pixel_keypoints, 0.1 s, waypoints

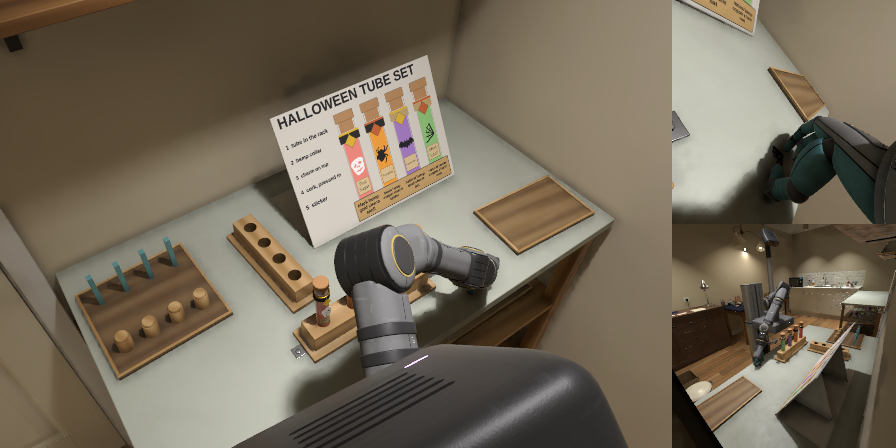R 304 127 1186, 5 63 77, 68 -59 44, 13, tips 14 21 90, 14 57 91, 5 37 62. Base. Camera 960, 0 -67 -74

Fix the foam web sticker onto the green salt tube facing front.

R651538501639594502645582500t500504501i500496500m500500500 B500499500
